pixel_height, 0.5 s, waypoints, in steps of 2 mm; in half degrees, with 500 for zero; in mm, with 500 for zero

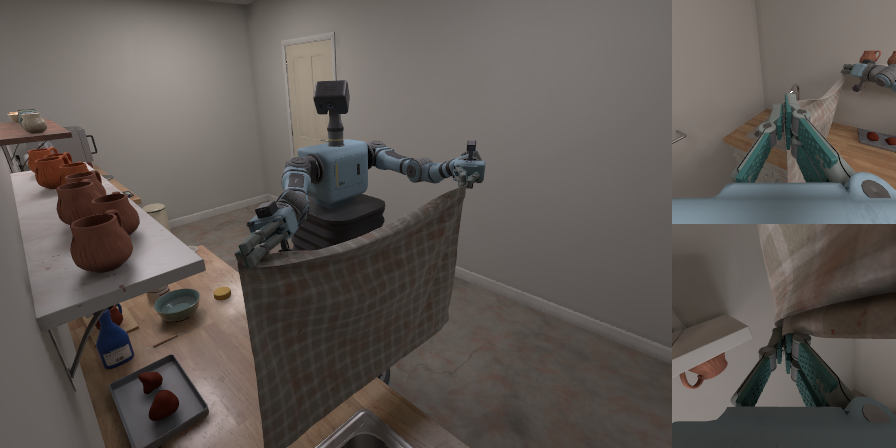R -164 276 544, -23 0 -97, 94 -26 -22, 2. L 327 271 895, -37 0 -93, -93 0 37, 2. Camera 1678, -2 39 92, 100 4 0

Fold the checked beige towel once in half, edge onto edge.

R246251701498500500498 L466181704500500500499
